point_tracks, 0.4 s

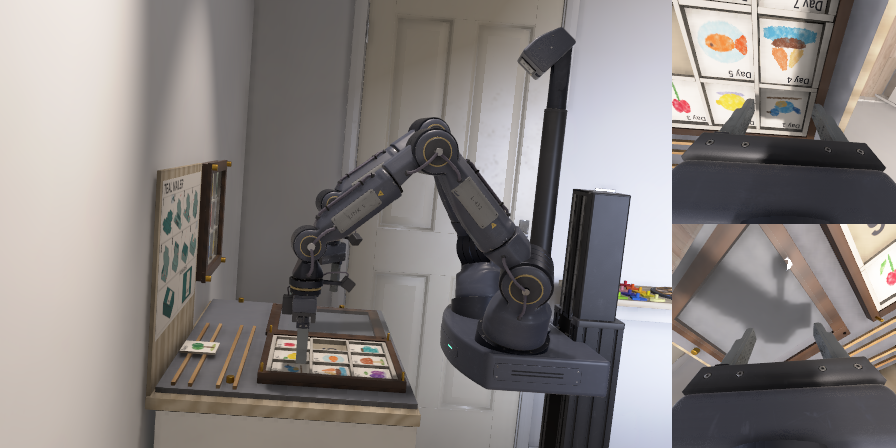R -31 168 1774, -8 99 12, -54 5 -84, 81. L -71 260 1420, -7 99 12, 3 12 -99, 81. Base. Camera 1332, 8 -99 -11
0: (326.7, 242.3, 1.760)
1: (333.7, 285.9, 1.816)
2: (311.8, 291.1, 1.732)
10: (304.4, 292.3, 1.406)
11: (300.3, 357.1, 1.370)
12: (301.1, 342.3, 1.470)
base: (0.000, 0.000, 0.000)

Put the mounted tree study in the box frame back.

0: (326.4, 240.6, 1.792)
1: (333.3, 283.4, 1.848)
2: (311.7, 288.4, 1.763)
10: (291.5, 275.0, 1.424)
11: (282.5, 338.4, 1.385)
12: (284.6, 324.4, 1.490)
